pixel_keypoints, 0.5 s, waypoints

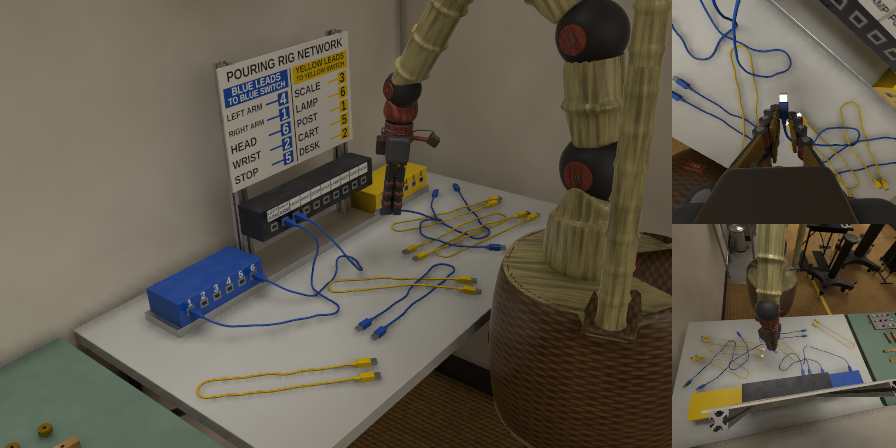R 129 -45 1669, -5 89 45, 4 -45 89, 14. Base. Camera 864, -6 -89 -44

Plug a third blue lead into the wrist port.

R531406484523481489527474485 B500500500
